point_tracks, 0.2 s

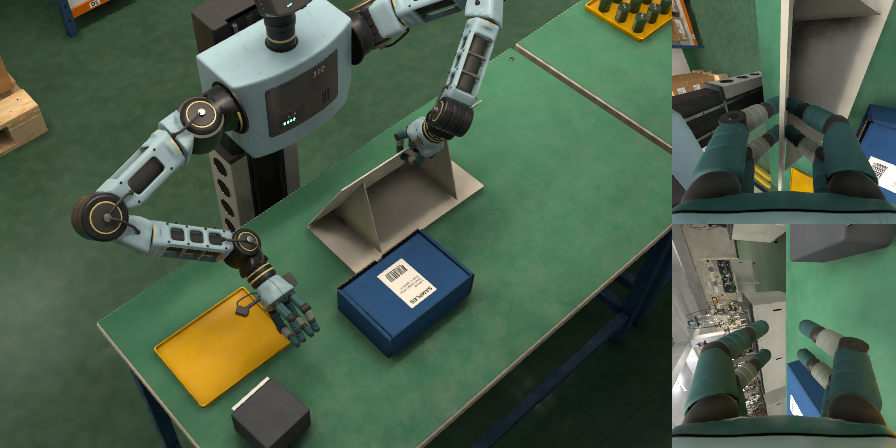R -65 226 1795, 61 79 -10, -25 32 91, 30, tips 19 -23 131, 19 23 131, -19 23 131, -19 -23 131. L 165 -169 1969, -33 22 92, 57 82 1, 0, tips 18 7 130, 19 -5 130, -19 -6 131, -19 6 131. Base. Camera 2500, -1 -61 -80
0: (268.8, 286.1, 1.808)
1: (306.2, 329.9, 1.772)
2: (300.8, 334.8, 1.818)
3: (0.019, -0.023, 0.131)
4: (0.019, 0.023, 0.131)
5: (-0.019, 0.023, 0.131)
6: (-0.019, -0.023, 0.131)
10: (430.2, 131.7, 1.859)
11: (410.1, 152.0, 1.969)
12: (405.1, 144.7, 1.969)
13: (0.018, 0.007, 0.130)
14: (0.019, -0.005, 0.130)
15: (-0.019, -0.006, 0.131)
16: (-0.019, 0.006, 0.131)
base: (0.000, 0.000, 0.000)

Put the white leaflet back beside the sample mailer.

0: (268.7, 286.2, 1.808)
1: (306.1, 330.0, 1.772)
2: (300.8, 334.9, 1.818)
3: (0.019, -0.023, 0.132)
10: (432.0, 134.0, 1.857)
11: (411.9, 154.2, 1.968)
12: (406.9, 147.0, 1.968)
13: (0.018, -0.013, 0.119)
14: (0.019, 0.029, 0.103)
15: (-0.019, 0.031, 0.101)
16: (-0.019, -0.030, 0.102)
